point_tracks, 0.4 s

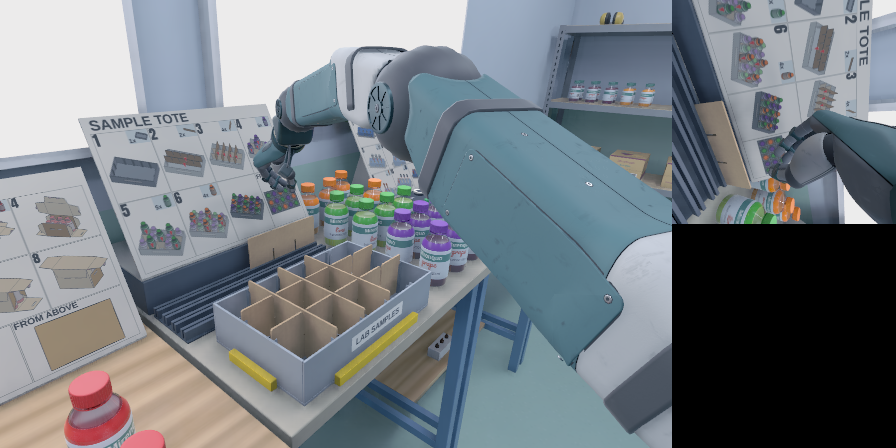R -108 -80 877, 27 58 77, -87 -21 46, 12, tips 15 33 124, 21 60 126, 4 60 125. Base. Camera 412, 3 -93 -37
0: (261.5, 144.5, 0.785)
1: (290.5, 186.7, 0.870)
2: (278.3, 184.3, 0.884)
3: (0.015, 0.033, 0.124)
4: (0.021, 0.060, 0.126)
5: (0.004, 0.060, 0.125)
base: (0.000, 0.000, 0.000)

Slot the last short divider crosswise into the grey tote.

0: (261.2, 144.6, 0.784)
1: (290.2, 186.9, 0.869)
2: (277.9, 184.4, 0.884)
base: (0.045, -0.001, -0.059)
